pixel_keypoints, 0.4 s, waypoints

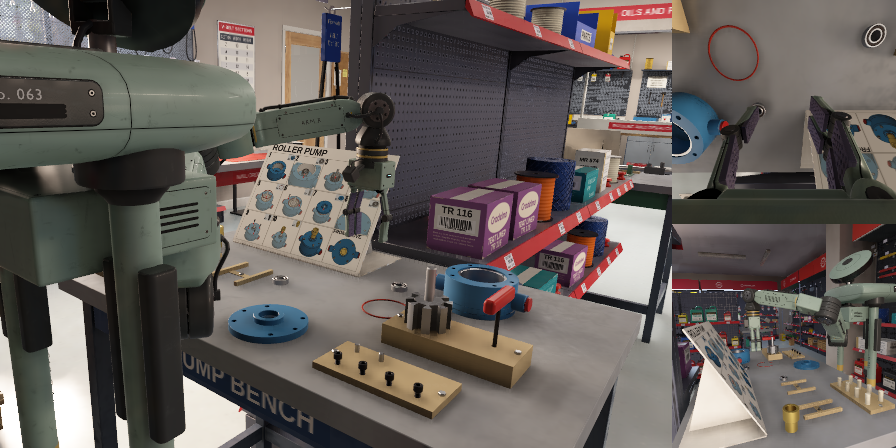R 66 14 1091, -4 97 24, -79 -18 59, 62. Base. Camera 399, 3 -97 -24

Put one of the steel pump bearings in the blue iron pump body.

R563457513574546515545536509 B499500500
